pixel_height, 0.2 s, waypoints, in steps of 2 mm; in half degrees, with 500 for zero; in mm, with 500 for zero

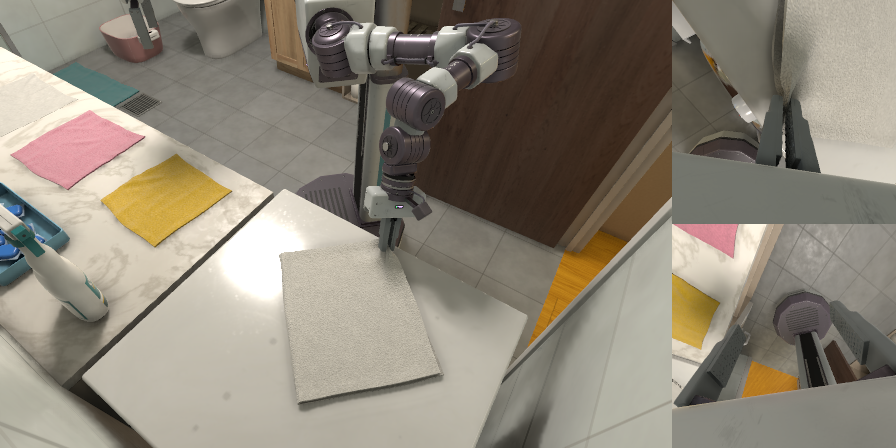R -464 462 1001, 0 100 0, -18 0 98, 104. L 107 676 483, -10 90 -42, -96 -20 -20, 6. Camera 1540, 0 77 64, 100 0 0

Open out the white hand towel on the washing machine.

R149031539500500500500 L422264432512542500498
